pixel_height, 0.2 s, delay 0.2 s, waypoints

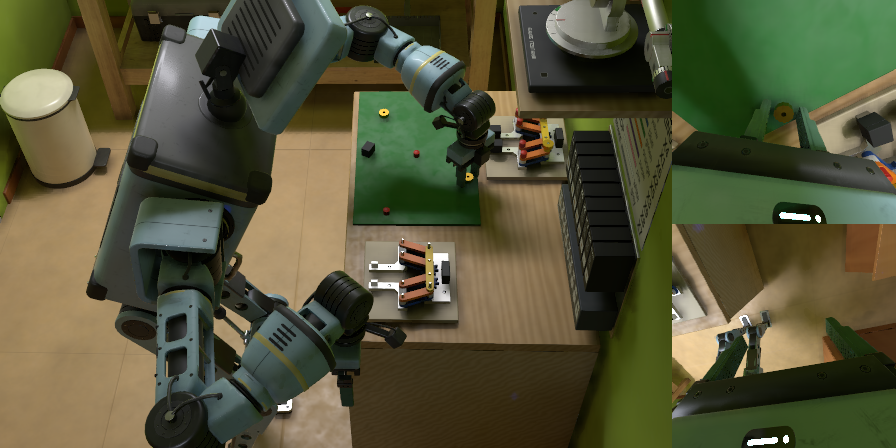R -45 1341 803, 0 100 0, -5 0 -100, 110. L 231 1541 1433, 0 100 0, 74 0 67, 37. Base. Camera 1563, -4 76 64, 100 5 0

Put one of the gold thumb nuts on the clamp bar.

R348368221 L467176022501500500463 B500500500
